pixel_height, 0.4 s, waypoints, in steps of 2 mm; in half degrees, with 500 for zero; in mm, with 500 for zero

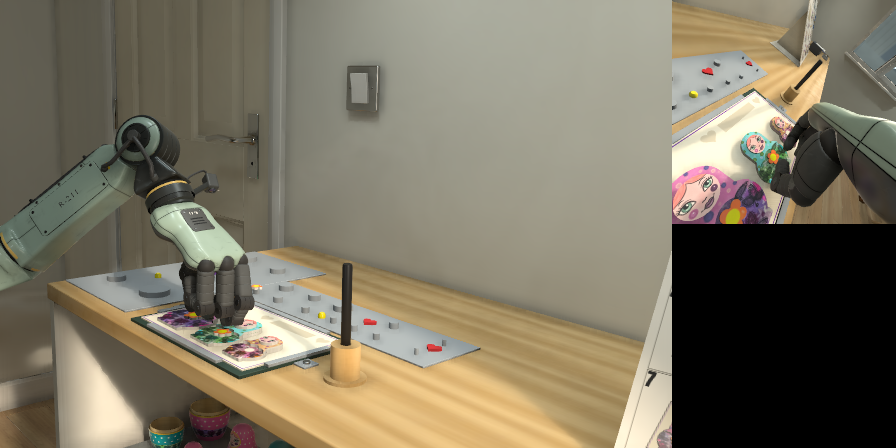R -153 312 947, 0 100 0, 72 0 -69, 8, tips 22 37 129, 24 76 131, 8 53 89, -13 48 80. Camera 1140, 0 18 98, 100 -3 0

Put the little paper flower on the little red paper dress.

R240288417500500500501t500500500i500500500m500500500r500500500
